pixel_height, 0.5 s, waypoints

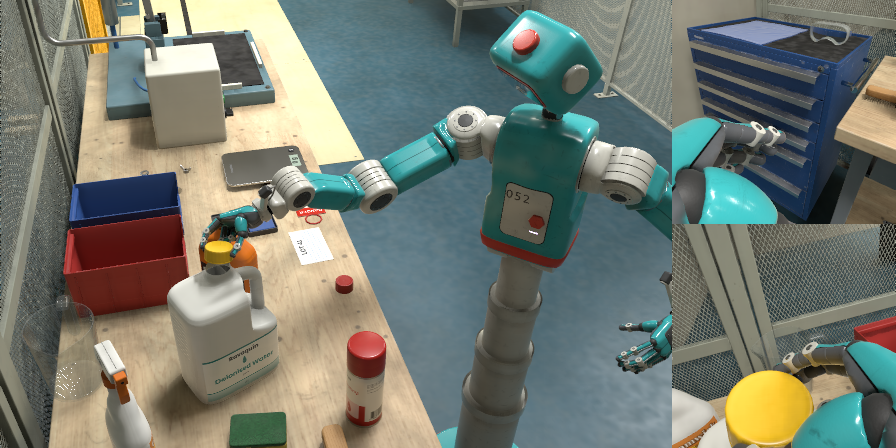R -190 701 874, -30 45 -84, -94 2 35, 42, tips 10 6 82, 16 57 83, 4 57 83, -7 28 37, -15 28 34. L 474 817 774, -77 57 29, 36 0 93, 63, tips 10 8 81, 14 -70 82, 3 -70 83, -8 -70 80, -19 -69 68. Camera 988, 0 60 80, 100 0 0

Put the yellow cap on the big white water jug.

R217253281501502500485t501516498i499493500m500491498r500500500l500500500 L622342172t500500500i500500500m500500500l500500500
